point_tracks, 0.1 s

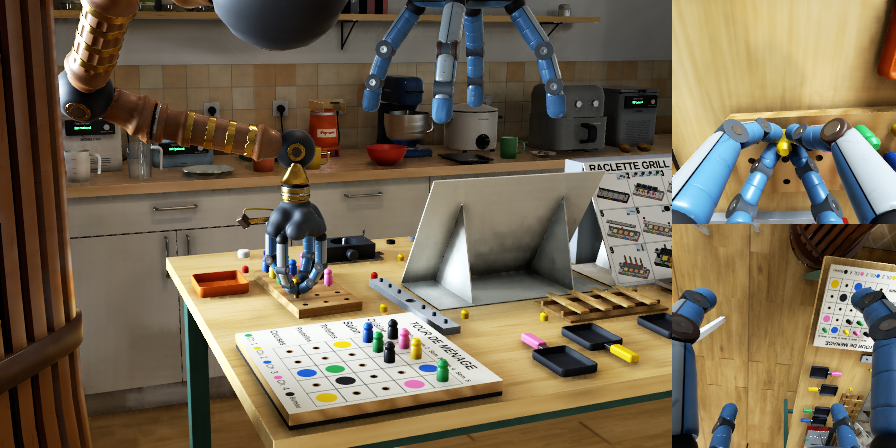R 148 -146 958, -1 97 22, 32 -21 92, 195, tips 0 -110 179, 109 0 179, 0 109 179, -109 0 179. L -83 126 1680, 0 97 23, -91 -10 41, 13, tips 0 16 177, 16 0 177, -1 -16 178, -16 0 177. Camera 551, 0 -97 -23
0: (464.0, -5.3, 0.931)
1: (442.0, 106.9, 0.858)
2: (474.3, 94.0, 1.057)
3: (0.000, -0.110, 0.179)
4: (0.109, 0.000, 0.179)
5: (0.000, 0.109, 0.179)
6: (-0.109, 0.000, 0.179)
10: (294.8, 227.4, 1.652)
11: (288.3, 282.6, 1.686)
12: (302.1, 284.6, 1.673)
13: (0.000, 0.016, 0.177)
14: (0.016, 0.000, 0.177)
15: (-0.001, -0.016, 0.178)
16: (-0.016, 0.000, 0.177)

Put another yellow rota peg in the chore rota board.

0: (463.8, -5.3, 0.931)
1: (442.0, 106.9, 0.858)
2: (474.1, 93.9, 1.057)
10: (294.9, 217.4, 1.647)
11: (290.9, 273.3, 1.679)
12: (299.6, 274.6, 1.670)
13: (0.000, -0.008, 0.161)
14: (-0.017, 0.000, 0.152)
15: (0.000, 0.020, 0.152)
16: (0.018, -0.001, 0.153)
